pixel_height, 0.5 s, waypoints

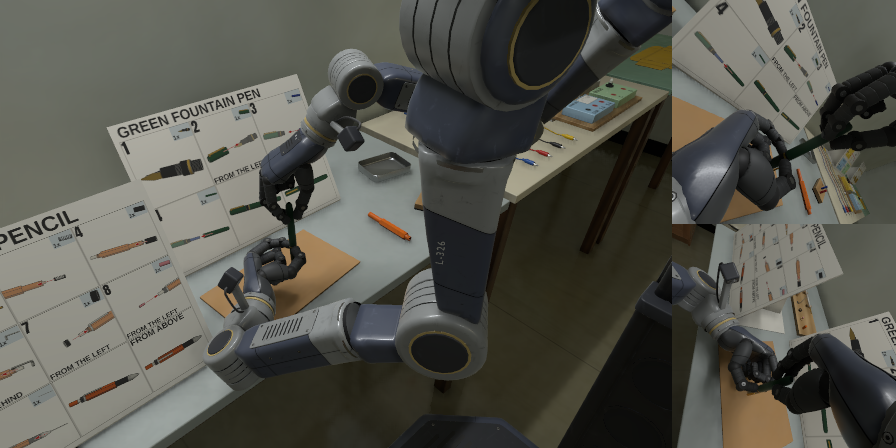R -73 437 613, 4 100 3, -98 5 -18, 4, tips 16 38 124, 24 57 125, 6 57 125, -10 40 60, -21 40 55. L -67 512 621, 72 -6 69, 68 -11 -72, 0, tips 17 -35 106, 19 -56 108, 6 -45 63, -10 -43 57, -20 -38 54. Base. Camera 611, 0 60 80, 100 0 0

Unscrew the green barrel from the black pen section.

R290211174494373496496t499510497i499496499m500495498r499502497l500502496 L296245098500499500499t502481490i503517488m500500501r500501500l501500500 B500500500
